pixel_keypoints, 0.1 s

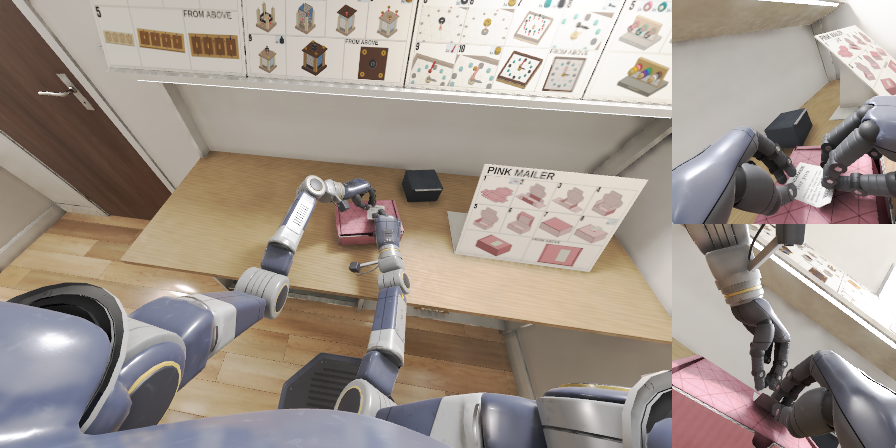R 136 -16 760, -1 -32 95, -1 -95 -32, 0, tips 15 40 124, 24 52 125, 7 51 125, -10 42 56, -22 42 51. L 115 -67 790, 49 49 72, -69 72 -3, 5, tips 14 -36 125, 24 -56 126, 6 -55 125, -10 -40 66, -21 -39 60. Base. Camera 1472, 0 -59 -81

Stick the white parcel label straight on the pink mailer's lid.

R549510501540496501541487501t501510496i499495498m499495497r500500500l500500500 L517437500531471501534468500t501499500i500500500m500499501r500500500l500500500 B500500500
